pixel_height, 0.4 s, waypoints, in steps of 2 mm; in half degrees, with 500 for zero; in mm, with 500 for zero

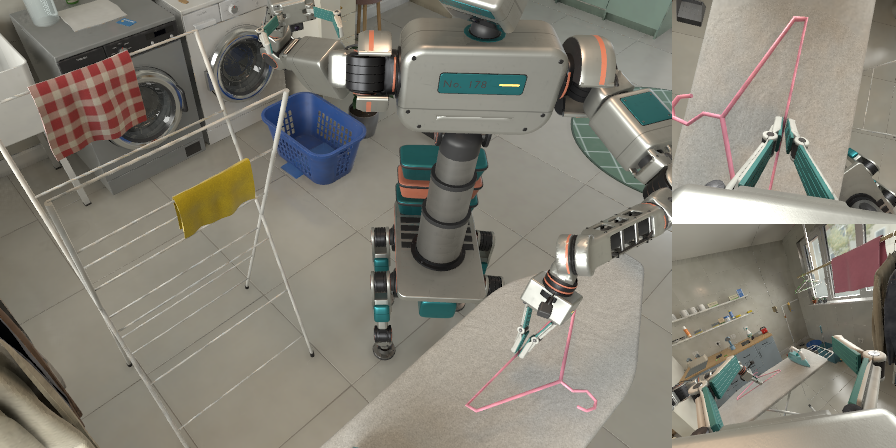R -68 545 1046, 24 8 -97, -97 12 -23, 144. L 414 1053 606, -24 94 -25, -67 3 74, 7. Camera 2013, 0 73 69, 100 0 0

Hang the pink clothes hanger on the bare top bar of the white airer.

R310052737520494509475 L504330493489529495493
